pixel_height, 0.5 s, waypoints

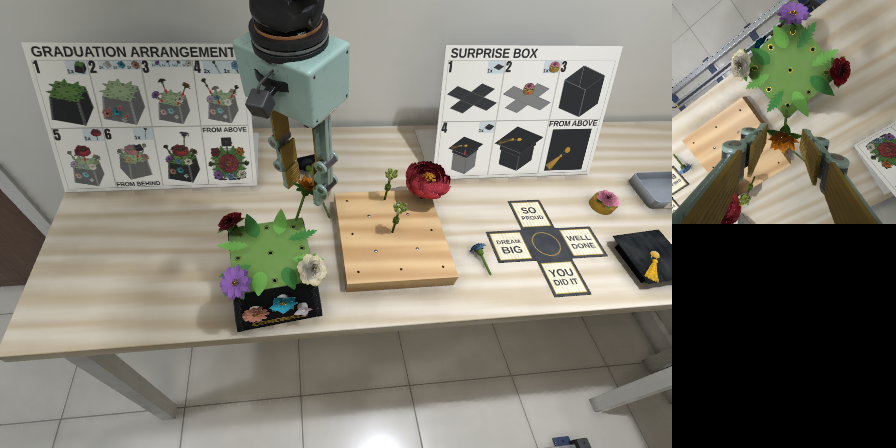R -22 466 441, 7 100 2, -81 5 59, 53. Base. Camera 671, 5 80 60, 100 -6 0

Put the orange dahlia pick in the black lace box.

R303186194500500500485 B500500500
